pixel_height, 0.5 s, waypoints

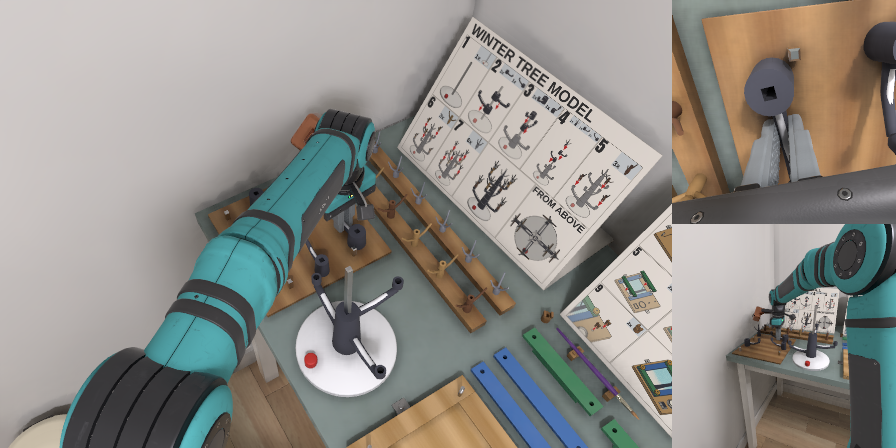R 14 904 651, 0 100 0, -79 0 -62, 10. Base. Camera 925, 0 81 58, 100 0 0

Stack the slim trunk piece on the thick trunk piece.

R332223141500439500490 B500500500
